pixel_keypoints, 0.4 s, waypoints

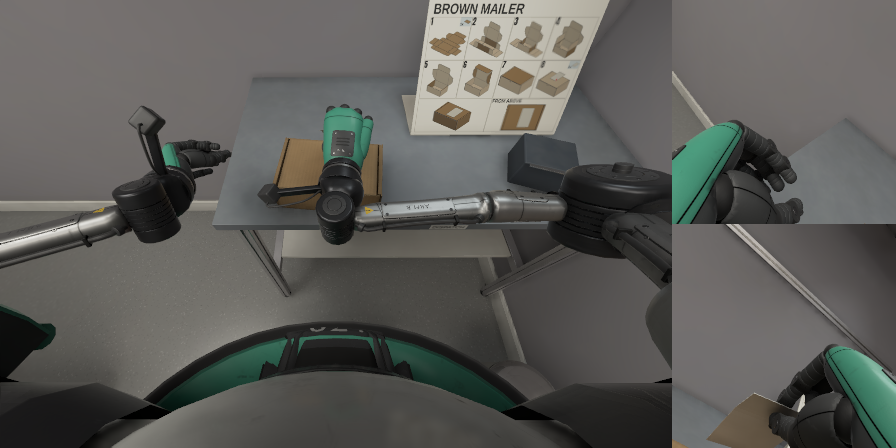R 8 -182 480, 8 -40 91, 6 -91 -41, 0, tips 16 42 123, 17 52 125, 7 45 63, -10 43 56, -22 42 51. L -230 -142 495, 46 -37 81, 87 38 -32, 14, tips 15 -32 124, 21 -61 125, 4 -61 125, -12 -61 122, -28 -64 109. Base. Head 0 57. Camera 514, 0 -50 -87

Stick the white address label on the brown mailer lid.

R498365502503366501503349502t502512495i502487495m500500501r500500500l501499500 L321408501389395503379389499t500497500i500502500m500503500r500503500l500502501 B500500500
